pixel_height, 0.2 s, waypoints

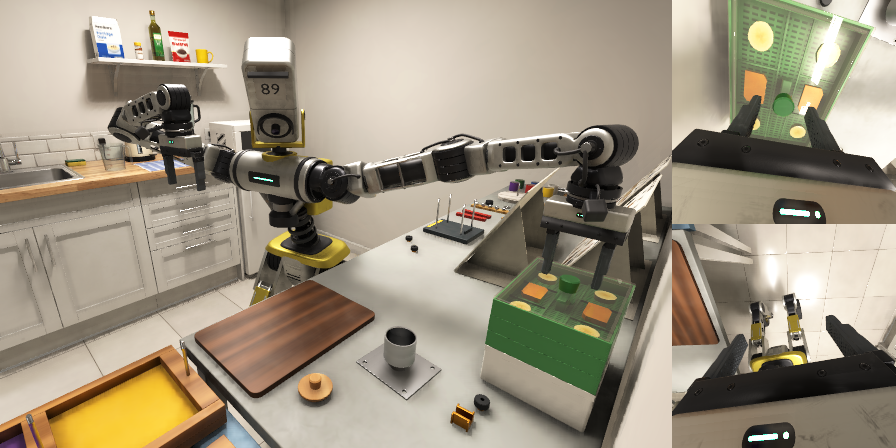R -389 224 911, 0 100 0, -84 0 55, 110. L 393 283 531, -1 100 0, -71 0 70, 62. Base. Camera 486, 0 35 94, 100 0 0

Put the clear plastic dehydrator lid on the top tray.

R185182262 L570263219500499499512 B499500500
